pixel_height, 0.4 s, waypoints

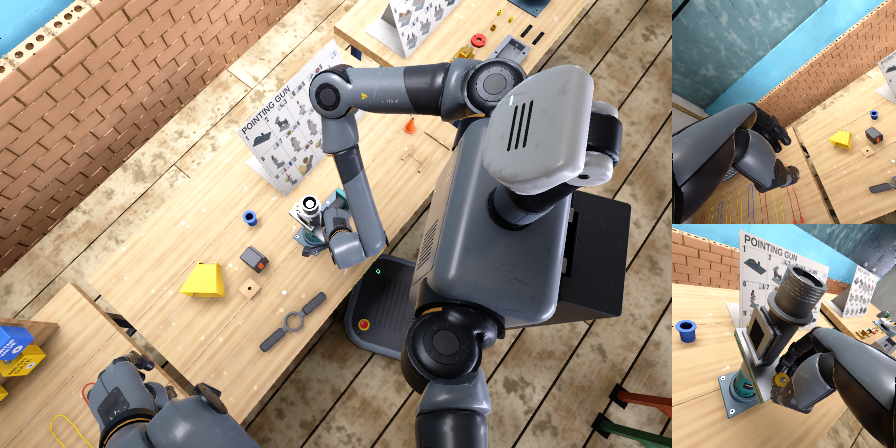R -25 1115 325, -17 98 1, 1 -1 100, 19, tips 17 28 124, 25 63 124, 6 64 124, -13 40 66. L -264 643 -43, 0 100 0, 80 0 -59, 32, tips 17 -23 124, 26 -71 125, 6 -71 124, -13 -40 66. Base. Camera 1302, 0 96 29, 100 0 0

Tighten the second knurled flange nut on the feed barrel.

R326229187500593500482t501512496i500494498m500496499r500500496 L154381659500500500499t500501500i500499500m500500500r500500500 B500500500
